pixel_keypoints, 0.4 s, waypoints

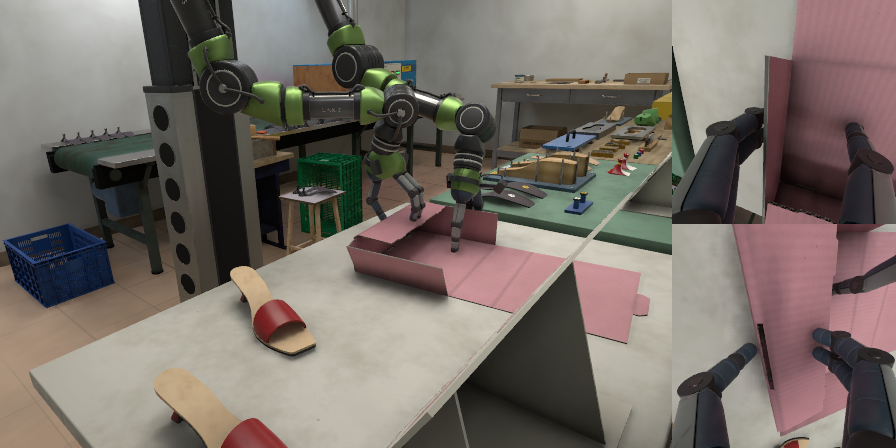R 138 -18 1011, 29 95 15, 76 -13 -63, 61, tips 0 -39 145, 12 39 146, -12 39 146. L 303 9 1058, 18 84 51, -56 51 -65, 74, tips 0 78 144, 12 -13 147, -12 -13 146. Base. Camera 1213, -4 -94 -34

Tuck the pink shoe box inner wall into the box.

R547409500547492499576485504t500500500i500497501m500498500 L627439501622523507636492501t500496501i500499500m500500500 B500500500
